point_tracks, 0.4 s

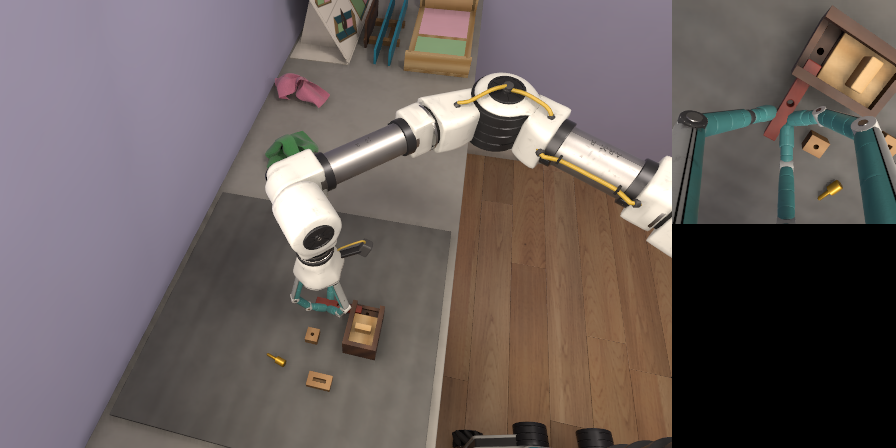R -15 155 879, 8 56 83, -24 82 -52, 9, tips 0 -15 199, 5 7 197, -6 7 197. Camera 846, -3 -60 -80
0: (320.3, 274.7, 0.780)
1: (329.1, 296.9, 0.887)
2: (325.4, 310.4, 0.872)
3: (0.000, -0.015, 0.199)
4: (0.005, 0.007, 0.197)
5: (-0.006, 0.007, 0.197)

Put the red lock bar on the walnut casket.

0: (325.2, 276.2, 0.778)
1: (333.7, 300.2, 0.882)
2: (331.1, 309.7, 0.872)
3: (0.000, -0.003, 0.195)
4: (-0.001, -0.001, 0.194)
5: (-0.001, 0.001, 0.194)
